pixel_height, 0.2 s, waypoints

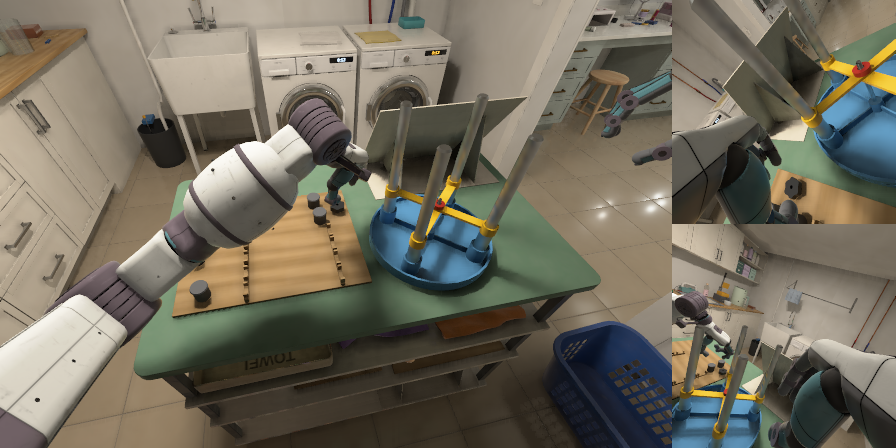R 490 266 452, -37 92 15, -49 -33 81, 41, tips 21 27 153, 30 88 155, 6 89 154. L 19 481 580, -15 98 11, -53 1 -85, 34, tips 23 -21 138, 24 -95 139, 8 -54 93. Base. Head 6 46. Camera 618, 0 72 70, 100 0 0

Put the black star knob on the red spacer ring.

R630140352t500500500i500500500m500500500 L339188109499478500501t499500500i500501500m500500500 B500500500
